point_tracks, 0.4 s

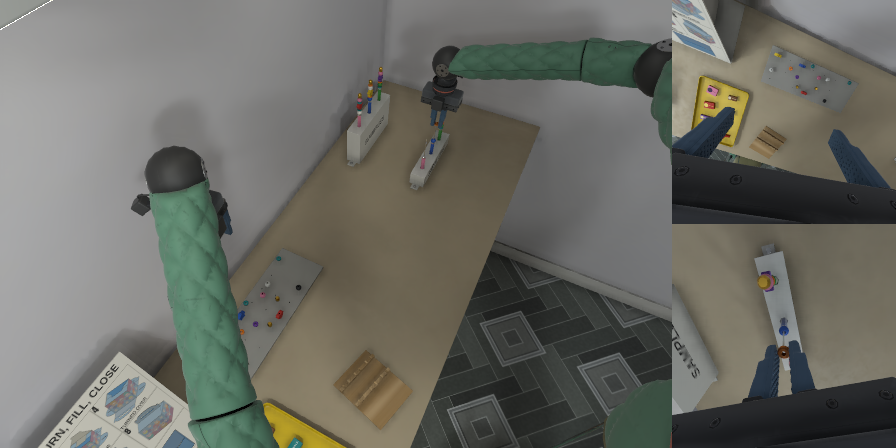R 313 -315 1417, 3 60 80, 88 36 -30, 13. L -231 54 844, 2 60 80, 33 -76 56, 110. Base. Camera 1123, -2 -60 -80
0: (442.4, 88.8, 1.321)
1: (431.0, 119.6, 1.422)
2: (441.2, 122.8, 1.412)
10: (192.2, 211.9, 0.749)
11: (226.3, 225.7, 0.881)
12: (191.9, 281.7, 0.807)
base: (0.000, 0.000, 0.000)

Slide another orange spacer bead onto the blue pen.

0: (441.5, 92.8, 1.331)
1: (430.6, 123.2, 1.431)
2: (440.0, 126.2, 1.422)
10: (192.2, 212.2, 0.749)
11: (226.4, 225.9, 0.881)
12: (192.0, 282.0, 0.808)
